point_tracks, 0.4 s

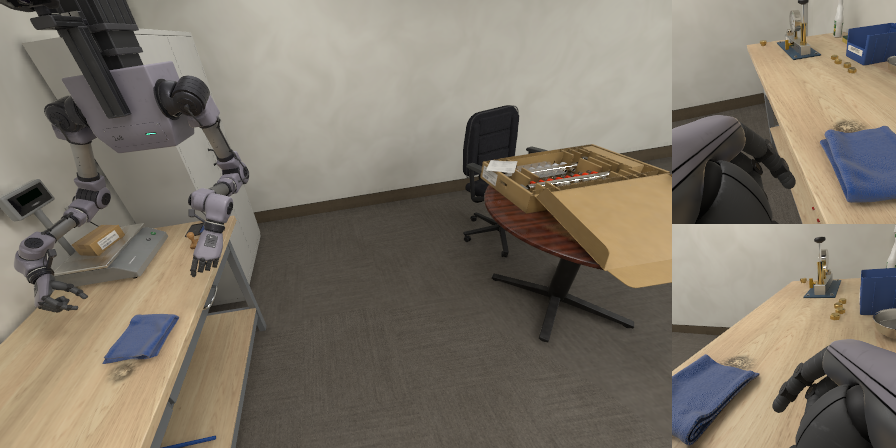R -879 266 954, 75 50 43, 14 52 -85, 24, tips 15 19 124, 23 74 126, 5 43 74, -11 40 66, -27 37 60. L -459 148 941, -38 77 51, -12 -59 80, 24, tips 15 -19 125, 23 -74 126, 5 -43 75, -11 -40 66, -27 -37 60. Base. Camera 900, -13 -82 -55
0: (33.7, 287.2, 0.903)
1: (80.6, 296.5, 0.973)
2: (72.2, 306.4, 0.935)
3: (0.015, 0.019, 0.124)
4: (0.023, 0.074, 0.126)
5: (0.005, 0.043, 0.074)
6: (-0.011, 0.040, 0.066)
7: (-0.027, 0.037, 0.060)
10: (203.1, 240.7, 0.880)
11: (199.9, 262.6, 0.959)
12: (196.3, 272.0, 0.924)
13: (0.015, -0.019, 0.125)
14: (0.023, -0.074, 0.126)
15: (0.005, -0.043, 0.075)
16: (-0.011, -0.040, 0.066)
17: (-0.027, -0.037, 0.060)
base: (0.000, 0.000, 0.000)

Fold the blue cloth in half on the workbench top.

0: (14.5, 310.0, 0.883)
1: (65.6, 313.9, 0.955)
2: (58.2, 323.1, 0.916)
3: (0.014, 0.019, 0.124)
4: (0.023, 0.073, 0.126)
7: (-0.027, 0.037, 0.059)
10: (203.1, 240.8, 0.880)
11: (199.9, 262.6, 0.959)
12: (196.3, 272.0, 0.923)
13: (0.015, -0.020, 0.125)
14: (0.023, -0.073, 0.126)
